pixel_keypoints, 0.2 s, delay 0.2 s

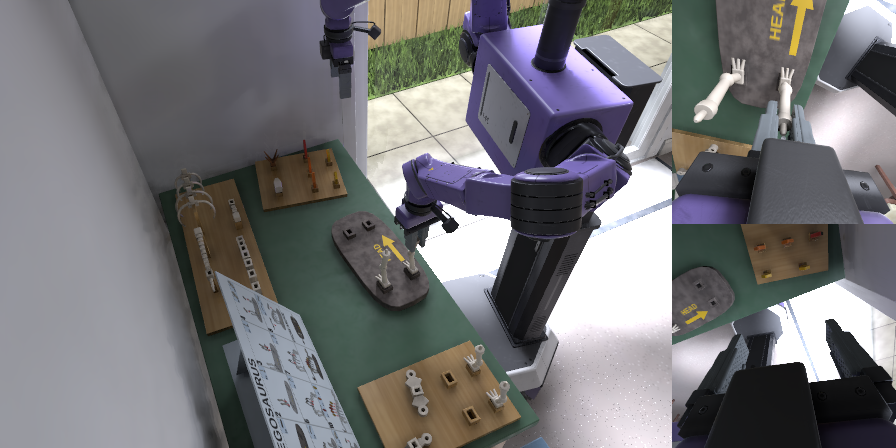R 12 -365 1295, 4 67 74, -22 -71 67, 94. L 185 44 1168, 4 68 74, 88 -37 29, 17. Base. Camera 1822, -4 -67 -74

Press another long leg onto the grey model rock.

R502222500 L582476504581527502574532506
